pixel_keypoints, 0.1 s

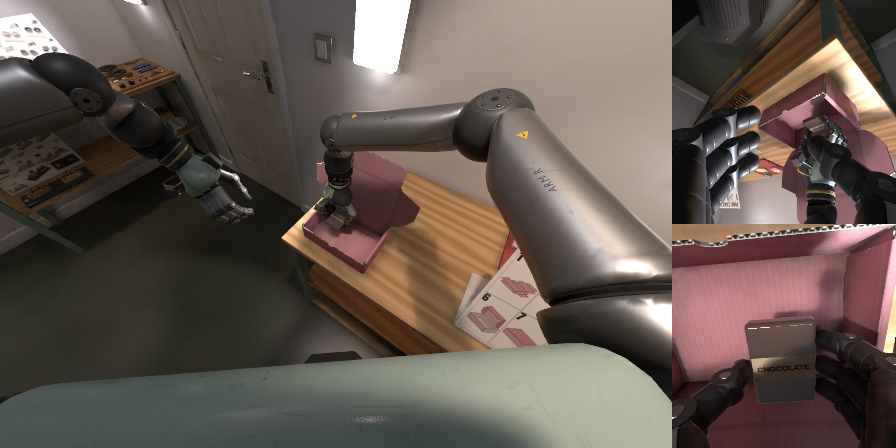R 8 -27 749, 0 59 81, -81 -48 35, 49, tips 0 -34 144, 23 33 147, 0 33 147, -23 33 147. L -225 -45 538, 50 54 68, -8 -75 65, 39, tips 0 30 145, 23 -28 147, 0 -28 146, -23 -28 146. Base. Head -4 54. Camera 1501, 0 -59 -81

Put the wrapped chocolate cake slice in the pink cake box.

R502462548508502547495491538t500512498i500495499m500494499r500494499 L361418500410457504404486495t500500500i500500500m500500500r500500500 B500500500
